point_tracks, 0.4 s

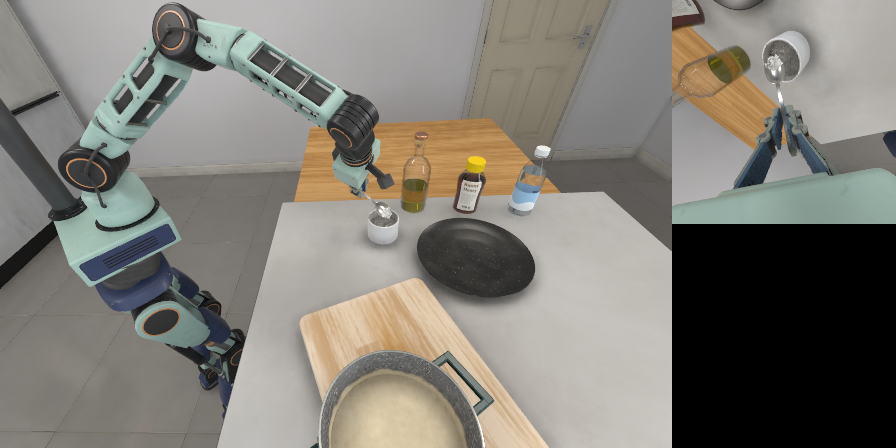R 61 -89 777, 12 28 95, -51 84 -19, 8. Camera 1511, -6 -76 -64
0: (356.6, 166.0, 0.663)
1: (361.7, 183.2, 0.779)
2: (356.2, 192.3, 0.774)

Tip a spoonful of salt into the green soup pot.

0: (335.8, 165.3, 0.705)
1: (351.6, 192.3, 0.806)
2: (349.9, 198.5, 0.797)
